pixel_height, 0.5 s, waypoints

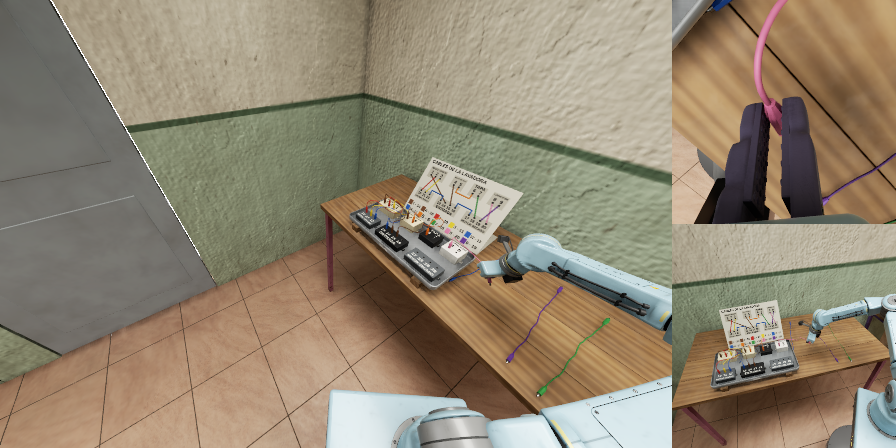R 510 600 452, 0 94 34, 100 -1 5, 9. Base. Camera 741, 0 65 76, 100 0 0

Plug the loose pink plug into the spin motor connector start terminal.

R463260156557529493491 B500500500
